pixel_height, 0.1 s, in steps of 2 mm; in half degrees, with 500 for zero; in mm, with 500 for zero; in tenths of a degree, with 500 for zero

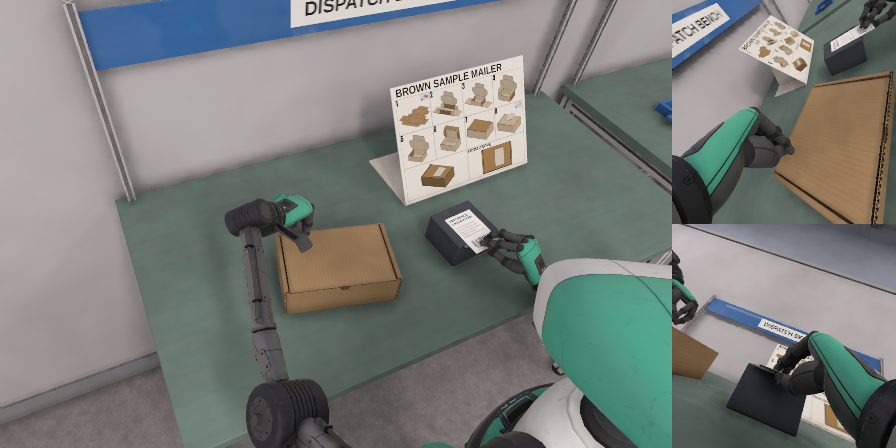R 404 876 746, -75 26 60, -14 -96 23, 0, tips 15 41 124, 23 52 126, 6 53 125, -10 41 57, -21 40 52. L -16 829 709, 12 98 17, -53 20 -82, 0, tips 12 -53 120, 21 -42 122, 3 -56 127, -13 -51 122, -28 -53 109. Base. Camera 1834, 5 74 67, 100 -7 0

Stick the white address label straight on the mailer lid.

R488242482500500500500t502515494i498491496m499492496r499501499l500500500 L301234502t506485492i498506497m501513494r500500500l500499500 B500500500
